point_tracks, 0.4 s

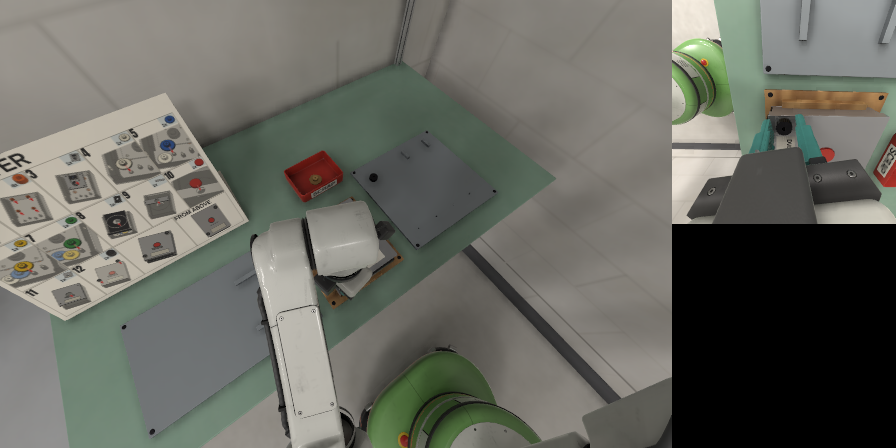R 6 113 482, -1 44 90, -72 -62 30, 33. Base. Head -34 64. Camera 542, 0 -44 -90
0: (339.4, 261.9, 0.375)
1: (347.7, 288.8, 0.475)
2: (328.5, 270.5, 0.490)
base: (0.000, 0.000, 0.000)
head: (-0.602, 1.119)

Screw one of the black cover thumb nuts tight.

0: (339.6, 261.7, 0.375)
1: (350.9, 283.6, 0.479)
2: (325.7, 275.6, 0.486)
